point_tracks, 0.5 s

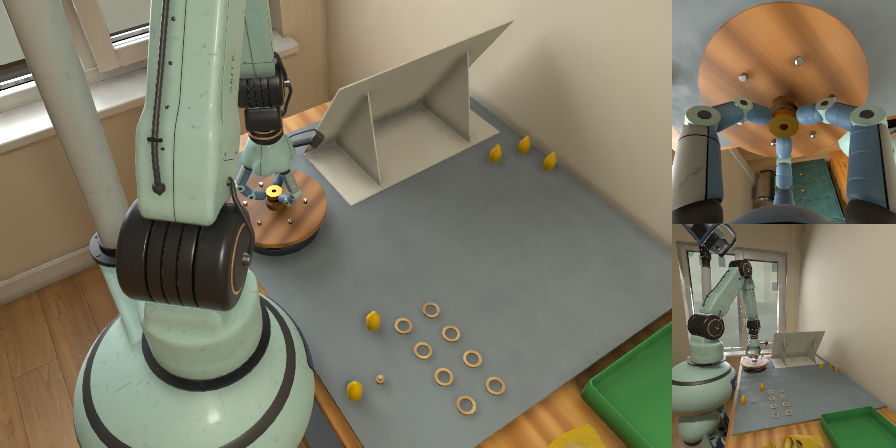R -117 -55 1042, 1 65 76, -22 74 -63, 30, tips 0 -23 133, 20 11 133, -20 12 133. Base. Camera 844, -1 -65 -76
0: (267.0, 146.4, 0.950)
1: (277.3, 184.9, 1.057)
2: (269.7, 203.5, 1.026)
3: (0.000, -0.023, 0.133)
4: (0.020, 0.011, 0.133)
5: (-0.020, 0.012, 0.133)
base: (0.000, 0.000, 0.000)

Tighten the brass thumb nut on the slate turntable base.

0: (267.0, 146.4, 0.950)
1: (276.2, 188.7, 1.051)
2: (270.9, 199.6, 1.032)
3: (0.000, -0.007, 0.123)
4: (-0.003, -0.002, 0.116)
5: (0.002, -0.001, 0.117)
